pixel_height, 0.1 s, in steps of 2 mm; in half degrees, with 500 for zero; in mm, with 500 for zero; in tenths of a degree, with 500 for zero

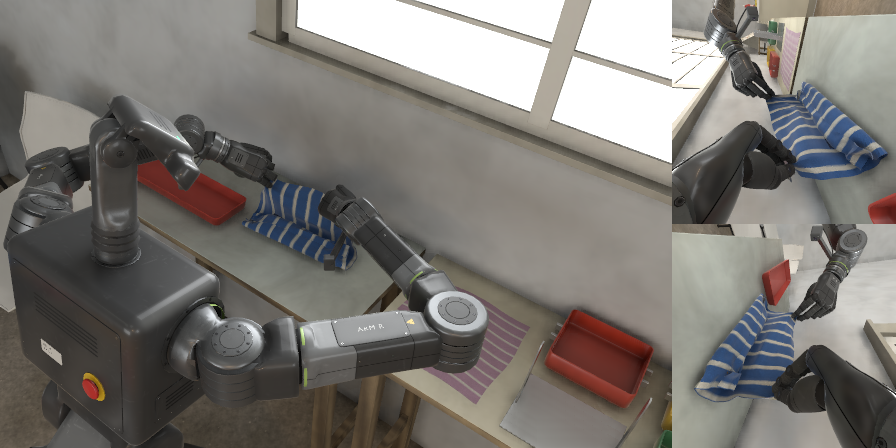R 82 853 1048, 40 69 61, -79 -9 61, 0, tips 15 42 125, 23 45 124, 7 50 126, -10 43 56, -22 42 50. L -104 855 1179, 46 70 55, -82 10 57, 0, tips 17 -42 125, 25 -52 126, 6 -47 125, -11 -43 56, -22 -42 50. Base. Camera 1757, 4 64 77, 100 -7 0

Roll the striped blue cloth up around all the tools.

R345219451501500500500t500510497i499497498m499492496r500500500l500500500 L266180450502500499501t499488496i497509496m500505497r500500500l500500500 B500500500
